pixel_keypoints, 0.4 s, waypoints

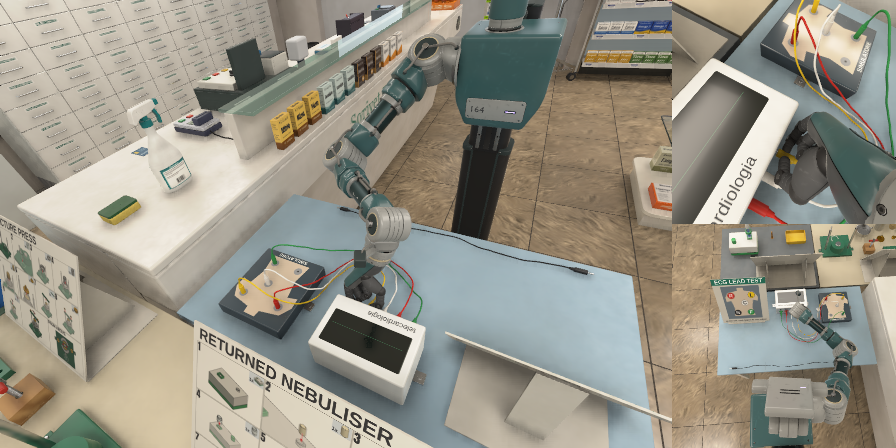R 79 201 732, 33 92 20, -77 14 62, 0, tips 17 38 105, 18 57 107, 7 45 63, -10 43 55, -22 42 50. Base. Camera 669, -12 -75 -66

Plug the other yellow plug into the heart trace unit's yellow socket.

R516562495538633493528632498t504519488i504482488m500500500r500500500l500500500 B500500500
